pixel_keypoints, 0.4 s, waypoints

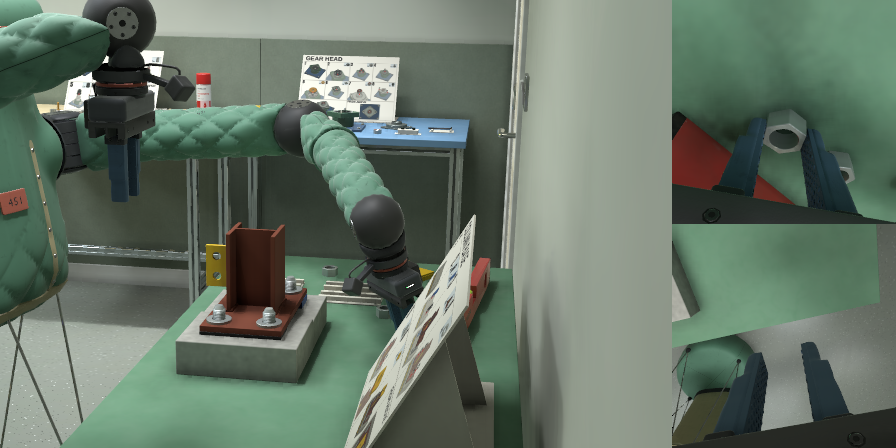R -266 -44 1249, -2 97 25, -15 24 -96, 28. L 121 181 1663, 26 89 37, -46 -22 86, 29. Camera 602, 2 -97 -24

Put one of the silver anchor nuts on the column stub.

R287305500 L553565499567655492573660507
